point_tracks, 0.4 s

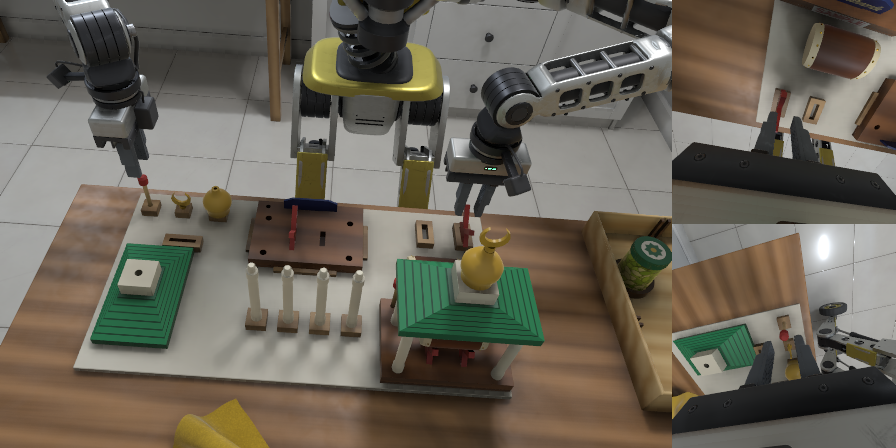R -307 -97 821, -6 65 76, 4 -76 65, 29. L 212 -27 846, -7 65 76, -100 -7 -3, 20. Base. Camera 701, 6 -65 -76
0: (116.7, 95.4, 0.730)
1: (131.5, 171.1, 0.804)
2: (140.6, 149.3, 0.837)
10: (489.8, 149.0, 0.755)
11: (455.7, 205.2, 0.845)
12: (480.8, 207.0, 0.846)
base: (0.000, 0.000, 0.000)

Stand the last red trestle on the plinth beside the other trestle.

0: (116.6, 95.7, 0.730)
1: (131.3, 171.3, 0.805)
2: (140.4, 149.5, 0.837)
10: (487.4, 166.8, 0.781)
11: (454.9, 219.5, 0.872)
12: (479.3, 221.1, 0.873)
